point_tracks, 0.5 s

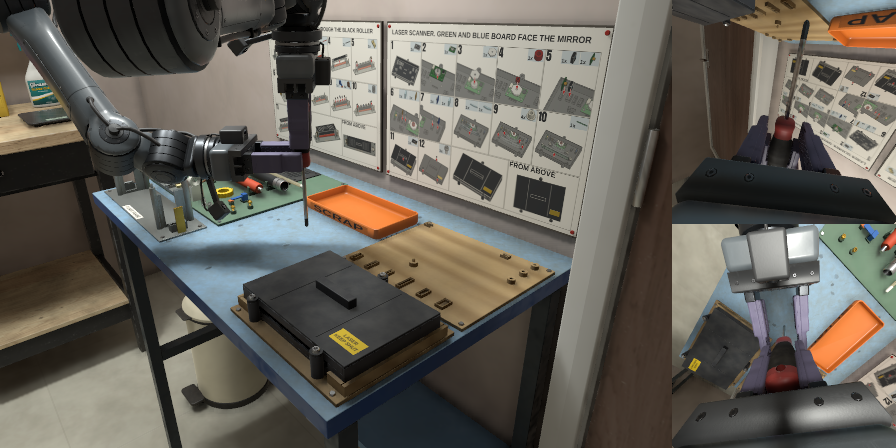R -53 -131 758, 1 91 42, 4 -42 91, 31. L -59 -103 771, 99 1 -12, 11 -42 90, 44. Base. Camera 385, -3 -91 -41
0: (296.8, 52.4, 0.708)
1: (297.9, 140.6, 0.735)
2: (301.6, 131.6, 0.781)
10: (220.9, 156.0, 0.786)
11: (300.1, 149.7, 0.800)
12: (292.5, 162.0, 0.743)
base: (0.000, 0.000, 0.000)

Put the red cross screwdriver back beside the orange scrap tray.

0: (296.7, 52.5, 0.708)
1: (299.0, 137.7, 0.749)
2: (300.5, 134.3, 0.767)
10: (227.2, 155.3, 0.784)
11: (306.4, 149.6, 0.798)
12: (299.2, 162.0, 0.741)
